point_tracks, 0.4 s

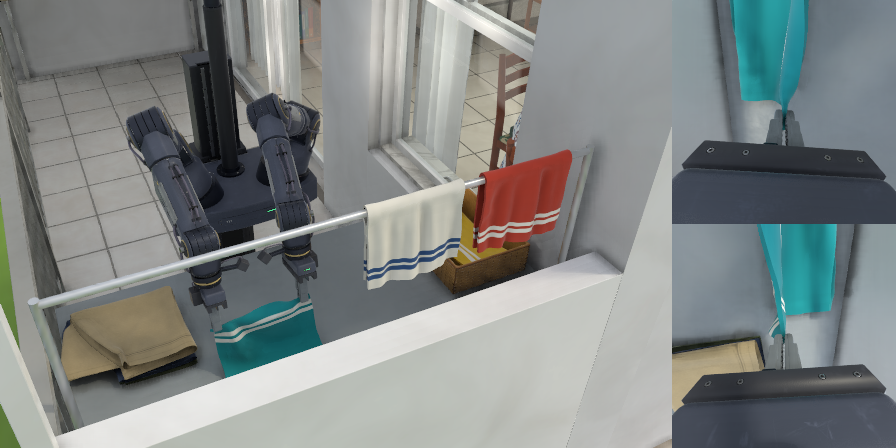R -286 240 1646, 7 88 47, 43 40 -81, 3. L -83 180 1723, 8 88 46, -43 -39 82, 4. Base. Camera 2143, 0 -80 -60
0: (207.1, 281.4, 1.590)
1: (213.9, 321.2, 1.655)
2: (216.6, 326.1, 1.637)
10: (296.7, 253.5, 1.667)
11: (299.9, 292.6, 1.733)
12: (303.7, 297.2, 1.713)
base: (0.000, 0.000, 0.000)

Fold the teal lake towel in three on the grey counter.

0: (205.5, 274.1, 1.581)
1: (213.0, 314.8, 1.645)
2: (215.9, 319.8, 1.625)
10: (295.7, 246.8, 1.657)
11: (299.8, 287.4, 1.719)
12: (303.2, 291.2, 1.701)
base: (0.000, 0.000, -0.001)
